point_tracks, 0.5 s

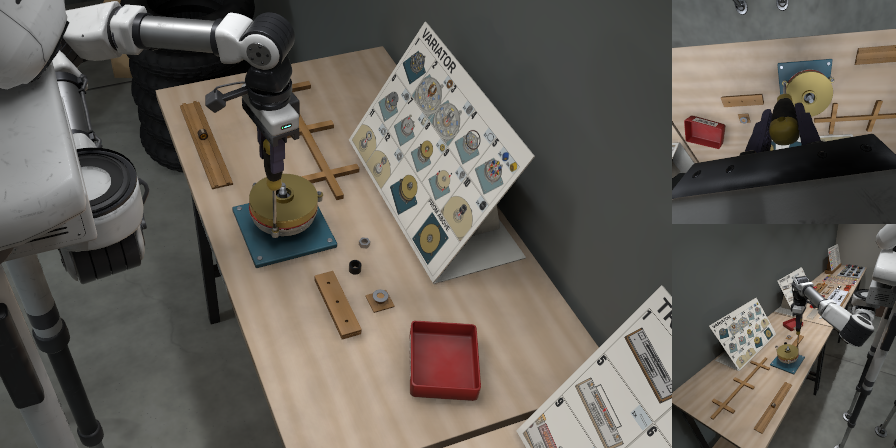R -106 -108 1354, -3 70 72, -49 -63 60, 31. Base. Camera 1982, 3 -70 -72
0: (268.5, 98.2, 1.268)
1: (277.5, 166.4, 1.338)
2: (263.7, 148.2, 1.369)
base: (0.000, 0.000, 0.000)

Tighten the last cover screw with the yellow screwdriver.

0: (267.7, 97.8, 1.271)
1: (266.0, 159.5, 1.352)
2: (274.1, 153.3, 1.363)
